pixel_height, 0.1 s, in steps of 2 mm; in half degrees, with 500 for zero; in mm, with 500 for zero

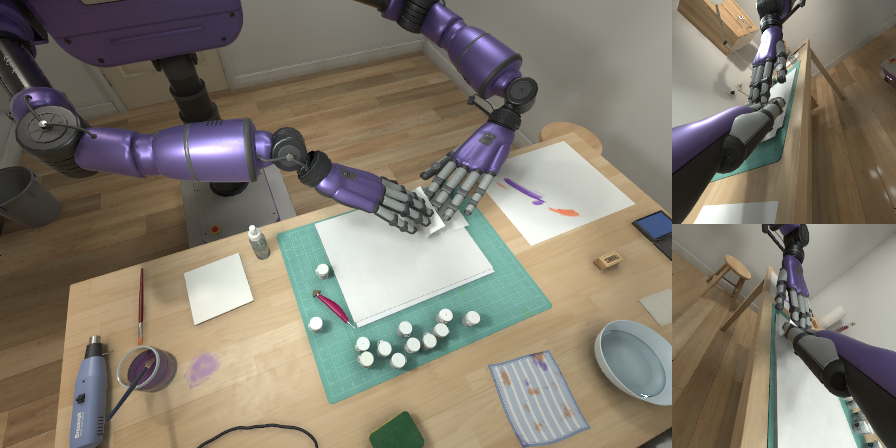R 89 767 490, 16 97 -20, 99 -16 2, 54, tips 97 182 130, 49 253 167, 10 270 176, -31 254 171, -69 210 155. L 398 797 628, -7 97 -24, 69 22 69, 51, tips 98 -182 130, 48 -251 168, 10 -268 179, -31 -253 171, -69 -214 149. Camera 1507, 1 84 53, 100 -1 0

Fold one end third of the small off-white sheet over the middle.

R362224364500500501498i500498502m500498503r500500500l499504494 L456188359501500500501t500500500i499500501m498499499r500500500l500500500
